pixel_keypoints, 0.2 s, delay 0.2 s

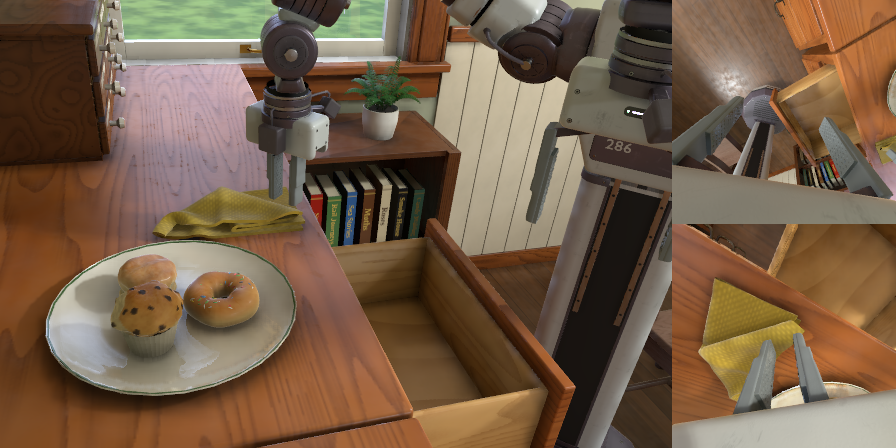R -74 -34 880, -6 86 51, 86 31 -41, 24. L 239 1 542, -6 86 51, -87 -29 39, 104. Camera 1369, 6 -86 -51

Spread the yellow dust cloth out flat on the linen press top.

R451380517438485515462498516 L804308500693471500836531500
